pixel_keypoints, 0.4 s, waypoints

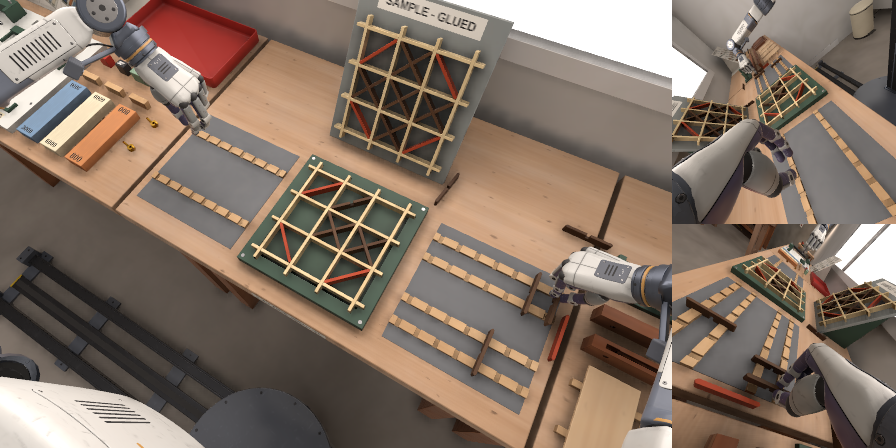R 392 123 710, -2 42 91, -79 -56 24, 0, tips 15 36 124, 17 52 126, 7 43 66, -9 40 59, -20 38 54. L -284 -197 789, 6 45 89, -86 -43 27, 17, tips 15 -31 124, 24 -62 125, 6 -62 125, -10 -40 66, -21 -39 59. Camera 740, -5 -45 -89

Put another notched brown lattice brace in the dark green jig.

R745540455710583461701570464t502512496i501495498m500500500r500500500l500501500 L328277500349344499361352501t500500500i500500500m500500500l500500500
